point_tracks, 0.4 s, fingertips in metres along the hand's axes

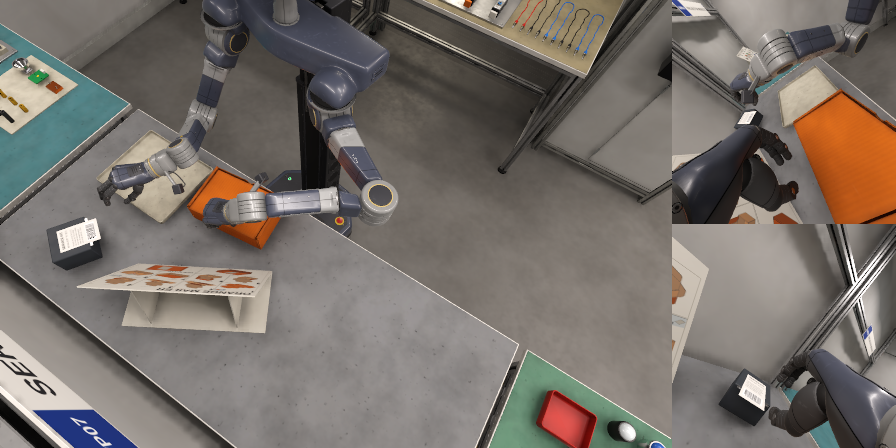R -628 -68 1107, -62 57 54, -65 1 -76, 36, tips 15 22 125, 24 72 125, 7 72 125, -10 40 66, -22 39 60. L -318 -11 1105, -10 41 91, 92 39 -7, 30, tips 15 -24 124, 24 -69 125, 6 -69 126, -10 -40 66, -21 -39 59. Base. Camera 1183, 5 -43 -90
0: (130.6, 172.6, 1.042)
1: (127.1, 199.5, 1.128)
2: (106.2, 198.9, 1.086)
3 thumb: (0.015, 0.022, 0.125)
4 index: (0.024, 0.072, 0.125)
5 middle: (0.007, 0.072, 0.125)
6 ring: (-0.010, 0.040, 0.066)
7 little: (-0.022, 0.039, 0.060)
10: (217.2, 199.9, 0.996)
11: (232.3, 222.5, 1.103)
12: (216.7, 215.8, 1.107)
13 thumb: (0.015, -0.024, 0.124)
14 index: (0.024, -0.069, 0.125)
15 middle: (0.006, -0.069, 0.126)
16 ring: (-0.010, -0.040, 0.066)
17 little: (-0.021, -0.039, 0.059)
base: (0.000, 0.000, 0.000)

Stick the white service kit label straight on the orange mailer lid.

0: (130.8, 177.7, 1.061)
1: (125.6, 204.0, 1.145)
2: (105.1, 203.1, 1.101)
3 thumb: (0.015, 0.022, 0.124)
7 little: (-0.021, 0.039, 0.060)
10: (217.8, 199.3, 0.996)
11: (232.8, 222.1, 1.103)
12: (217.0, 215.3, 1.106)
14 index: (0.023, -0.069, 0.125)
15 middle: (0.006, -0.069, 0.125)
